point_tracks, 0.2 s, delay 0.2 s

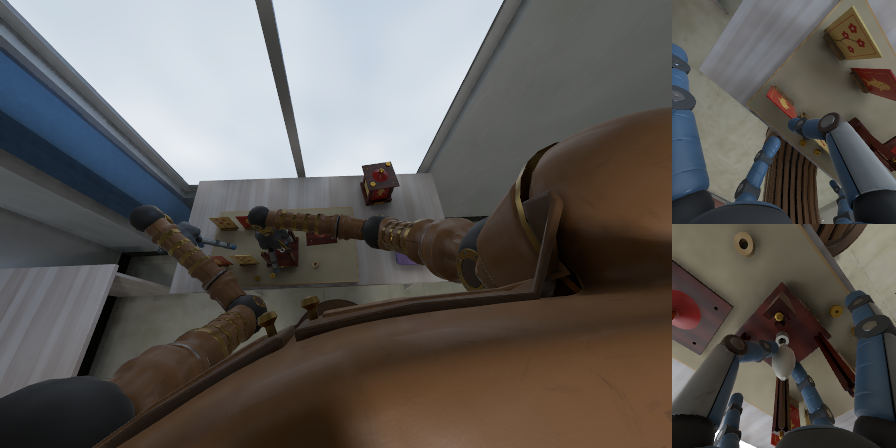R -267 100 1039, 0 44 90, -100 4 -2, 29, tips 0 -25 178, 116 0 177, 0 24 179, -116 0 177. L -561 107 920, 0 44 90, -4 -90 44, 24, tips 0 22 179, 145 0 158, 0 -21 179, -145 0 158. Camera 1846, 0 -44 -90
0: (270.9, 234.5, 0.931)
1: (282.8, 244.4, 1.040)
2: (272.1, 244.8, 1.039)
3: (0.000, -0.025, 0.178)
4: (0.116, 0.000, 0.177)
5: (0.000, 0.024, 0.179)
6: (-0.116, 0.000, 0.177)
10: (180.4, 238.2, 0.812)
11: (199.6, 244.2, 0.930)
12: (197.3, 254.2, 0.911)
13: (0.000, 0.022, 0.179)
14: (0.145, 0.000, 0.158)
15: (0.000, -0.021, 0.179)
16: (-0.145, 0.000, 0.158)

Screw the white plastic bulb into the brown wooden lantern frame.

0: (272.2, 234.6, 0.936)
1: (282.3, 244.5, 1.045)
2: (274.8, 244.8, 1.044)
3: (0.000, -0.015, 0.174)
5: (0.000, 0.011, 0.172)
14: (0.146, 0.000, 0.158)
16: (-0.146, 0.000, 0.158)
